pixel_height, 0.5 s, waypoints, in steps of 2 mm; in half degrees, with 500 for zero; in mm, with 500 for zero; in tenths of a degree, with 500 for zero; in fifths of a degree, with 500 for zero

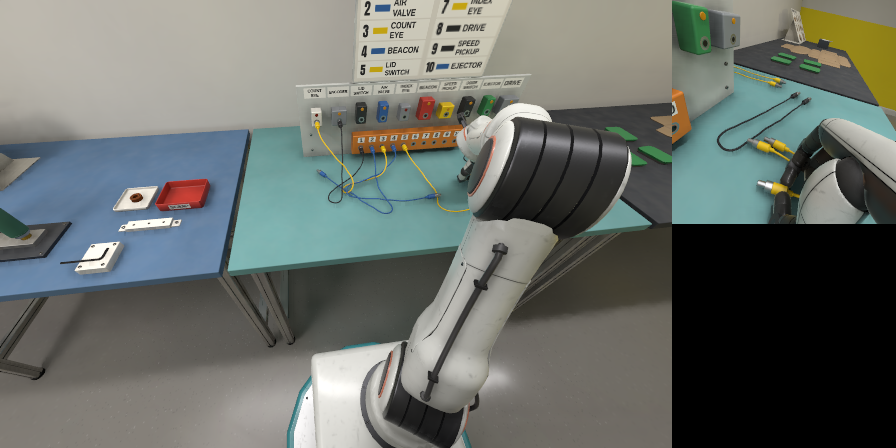R 465 539 675, -4 93 38, 99 0 11, 0, tips 25 51 154, 26 80 156, 9 64 89, -14 60 80, -31 59 72. Base. Head -8 49. Camera 1386, 0 75 66, 100 0 0

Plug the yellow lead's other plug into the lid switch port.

R466170445499500501499t501509497i501491496m500500500r500500500l501500500 B500500500 E505499
